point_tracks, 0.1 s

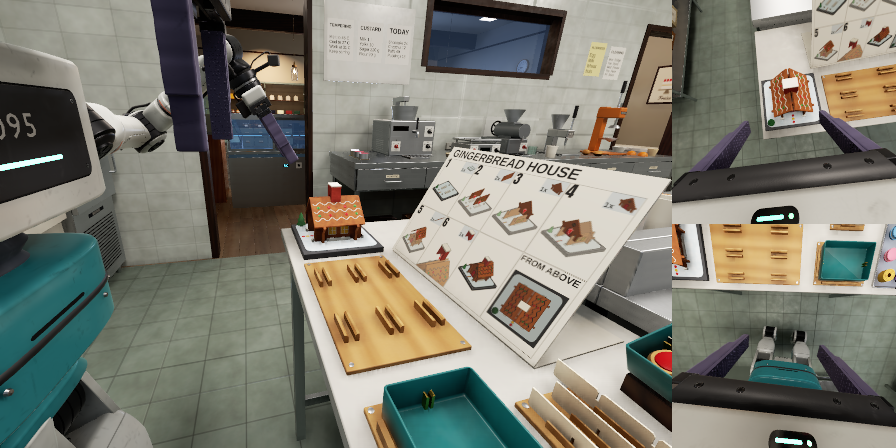R -134 -97 326, -2 94 33, 16 33 -93, 128. L -123 -178 782, 47 78 42, 27 33 -91, 128. Camera 1193, 2 -94 -33
0: (193.7, -2.7, 0.286)
1: (221.7, 128.4, 0.394)
2: (188.7, 136.7, 0.257)
10: (260.0, 108.8, 0.731)
11: (290.8, 156.8, 0.715)
12: (283.4, 149.6, 0.849)

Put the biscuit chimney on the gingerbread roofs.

done
